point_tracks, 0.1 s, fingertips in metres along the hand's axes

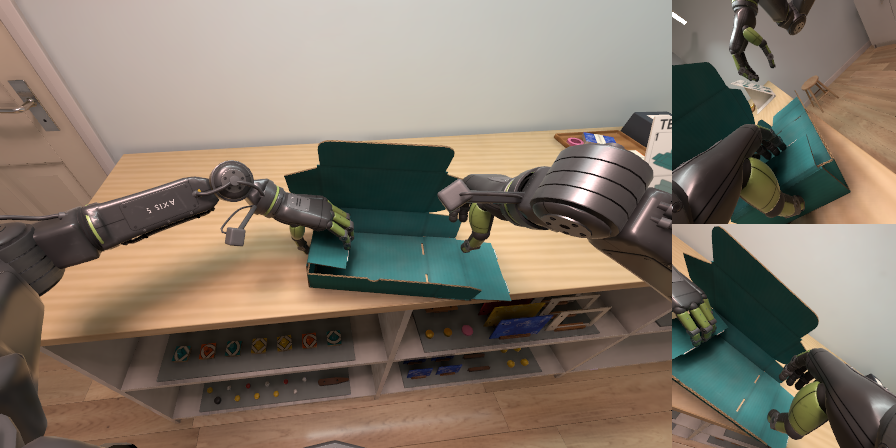R 202 9 472, 0 61 79, 1 -79 61, 43, tips 15 17 124, 21 76 125, 4 76 125, -12 77 122, -28 78 110. L -20 45 602, 28 62 73, -96 17 23, 69, tips 15 -5 125, 20 -89 125, 4 -88 125, -12 -89 121, -28 -91 109. Base. Head 12 46. Camera 1384, 0 -70 -72
0: (492.8, 172.6, 0.377)
1: (466.5, 245.5, 0.452)
2: (456.5, 213.5, 0.491)
3 thumb: (0.015, 0.017, 0.124)
4 index: (0.021, 0.076, 0.125)
5 middle: (0.004, 0.076, 0.125)
6 ring: (-0.012, 0.077, 0.122)
7 little: (-0.028, 0.078, 0.110)
10: (304.0, 205.8, 0.514)
11: (304.8, 248.4, 0.612)
12: (346.3, 241.7, 0.591)
13 thumb: (0.015, -0.005, 0.125)
14 index: (0.020, -0.089, 0.125)
15 middle: (0.004, -0.088, 0.125)
16 ring: (-0.012, -0.089, 0.121)
17 little: (-0.028, -0.091, 0.109)
base: (0.000, 0.000, 0.000)
head: (0.201, 0.801)

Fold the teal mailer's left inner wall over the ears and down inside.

0: (461.9, 185.5, 0.395)
1: (443.5, 257.7, 0.462)
2: (434.4, 227.2, 0.505)
6 ring: (-0.012, 0.077, 0.121)
10: (304.1, 206.2, 0.515)
11: (305.2, 248.7, 0.612)
12: (345.8, 242.2, 0.593)
13 thumb: (0.015, -0.006, 0.124)
15 middle: (0.005, -0.088, 0.126)
head: (0.200, 0.800)
